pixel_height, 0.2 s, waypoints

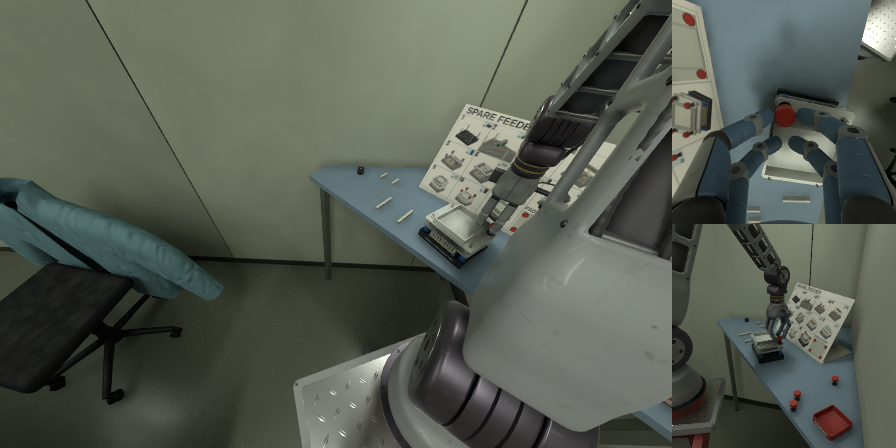R 398 415 403, 0 100 0, -71 0 -71, 24, tips 19 -18 147, 18 22 146, -18 12 146, -18 -10 147. Base. Camera 527, 0 73 69, 100 0 0

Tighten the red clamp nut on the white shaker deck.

R489220112500500500499t500500500i500501500m500495500r500505500 B500500500
